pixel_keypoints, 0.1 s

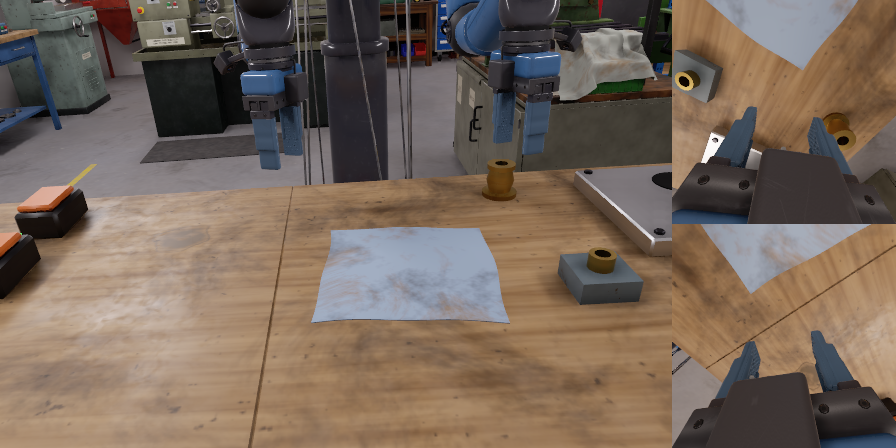R -80 -104 769, 8 92 39, -38 39 -84, 62. L 264 -123 758, 6 92 40, -30 -36 88, 62. Camera 402, -6 -89 -46

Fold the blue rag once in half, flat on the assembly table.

R454265499467379504459402497 L672245496659364498673385493
